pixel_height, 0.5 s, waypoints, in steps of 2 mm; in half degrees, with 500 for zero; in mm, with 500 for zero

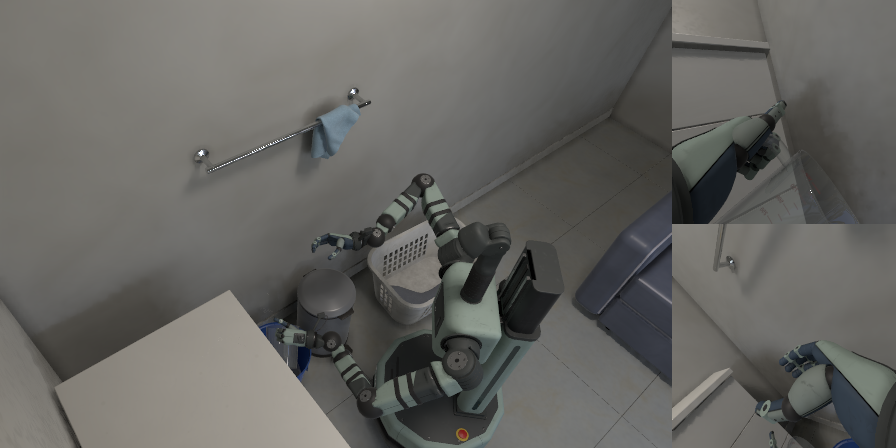R 61 1355 1066, -60 1 -80, -80 0 60, 55, tips 13 6 104, 18 73 105, 4 74 105, -10 74 102. L -86 1606 904, -76 51 41, 65 65 40, 0, tips 55 -80 67, 19 -34 51, 4 -38 48, -10 -36 43. Camera 2191, 6 75 66, 100 -8 0

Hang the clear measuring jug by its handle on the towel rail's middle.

R321251418500500500501t500500500i500500500m500501501r500500500 L278330305540504506500t499500500i501499498m500499498r500498499
